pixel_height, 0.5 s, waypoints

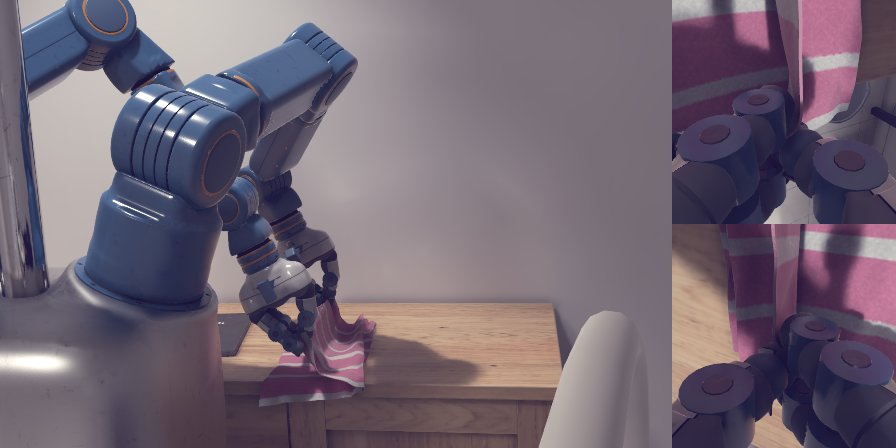R -42 426 1555, 41 91 -7, -90 42 13, 0, tips 0 -4 115, 18 7 119, -18 6 119. L -75 427 1340, 41 91 -7, 90 -41 -14, 0, tips 0 4 115, 20 -4 118, -19 -5 118. Camera 496, -1 19 98, 100 5 0

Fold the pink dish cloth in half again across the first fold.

R310310042499499489500t500508494i498494496m503494497 L284354041498500489500t500493495i495508495m503510494
